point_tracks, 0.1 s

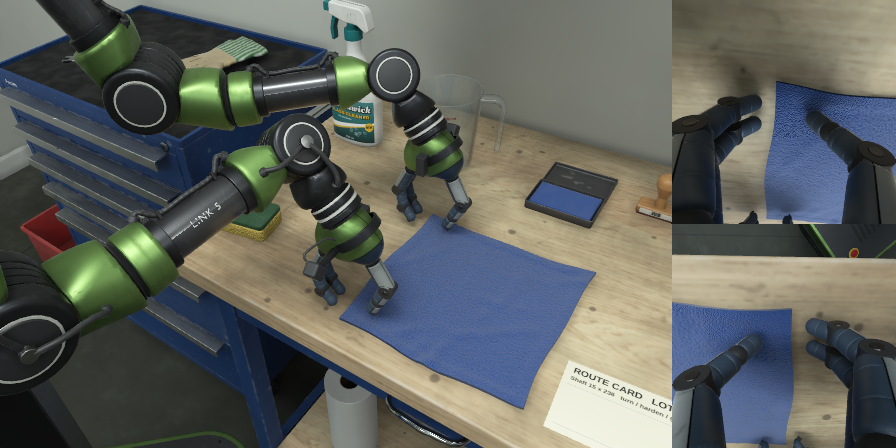R 24 102 802, 7 76 64, -86 -28 42, 41, tips 0 -30 145, 12 28 147, -12 28 147. L 151 -14 927, 6 77 64, 81 33 -48, 41, tips 0 29 145, 12 -29 147, -12 -29 147. Camera 1520, -7 -76 -64
0: (347.8, 231.5, 0.725)
1: (372.1, 304.2, 0.789)
2: (333.4, 289.7, 0.815)
3: (0.000, -0.030, 0.145)
4: (0.012, 0.028, 0.147)
5: (-0.012, 0.028, 0.147)
10: (432.7, 150.5, 0.850)
11: (446.7, 220.4, 0.912)
12: (412.6, 207.9, 0.942)
13: (0.000, 0.029, 0.145)
14: (0.012, -0.029, 0.147)
15: (-0.012, -0.029, 0.147)

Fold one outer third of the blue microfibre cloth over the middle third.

0: (347.9, 235.2, 0.729)
1: (372.3, 307.4, 0.793)
2: (333.4, 292.6, 0.819)
3: (0.000, -0.030, 0.146)
4: (0.012, 0.029, 0.147)
5: (-0.012, 0.029, 0.147)
10: (432.4, 154.0, 0.855)
11: (446.5, 223.4, 0.916)
12: (412.3, 210.8, 0.946)
13: (0.000, 0.030, 0.145)
